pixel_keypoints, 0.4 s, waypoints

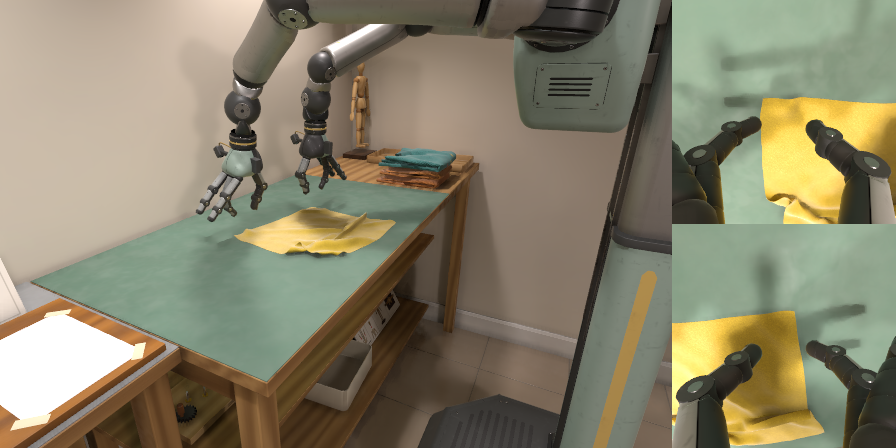R -61 -107 1142, -4 91 40, 66 -28 70, 42, tips 0 -31 145, 23 102 130, 0 29 147, -23 101 130. L -220 -41 978, -9 89 45, 66 -28 69, 42, tips 0 30 145, 23 -102 129, 0 -29 146, -23 -103 129. Base. Camera 1207, -1 -93 -36

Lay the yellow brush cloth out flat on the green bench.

R470411509463476509477468509t500500500i500502499m500500500r500502499 L413435529423497530402510525t500500500i500500500m500500501r500501500 B500500500
